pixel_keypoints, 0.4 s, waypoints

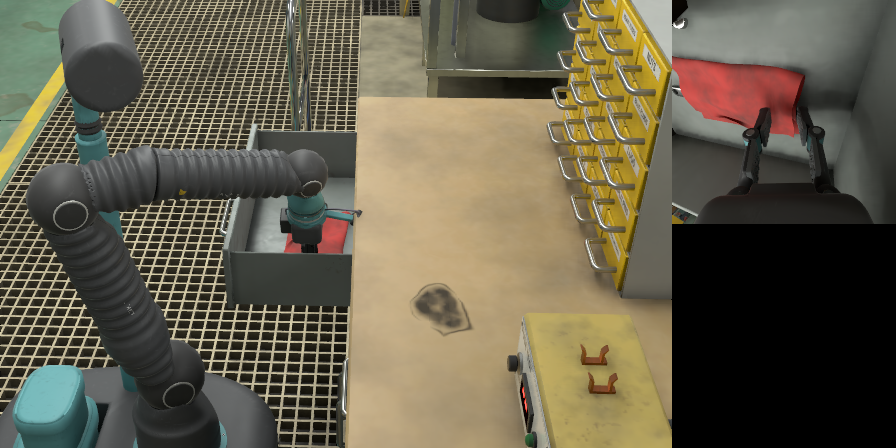R -48 63 1669, 2 63 78, -4 78 -63, 34. Camera 1044, 0 -82 -57

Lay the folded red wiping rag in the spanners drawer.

R469446492475506486470534485
